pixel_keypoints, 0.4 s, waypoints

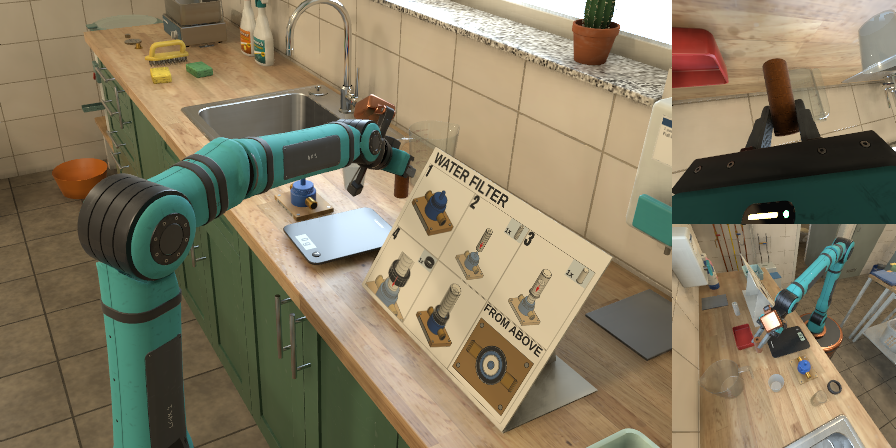R 148 -121 1514, 49 18 85, -79 -31 52, 31. Base. Camera 771, 0 -87 -50

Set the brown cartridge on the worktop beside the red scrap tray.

R549424513580448513564440510
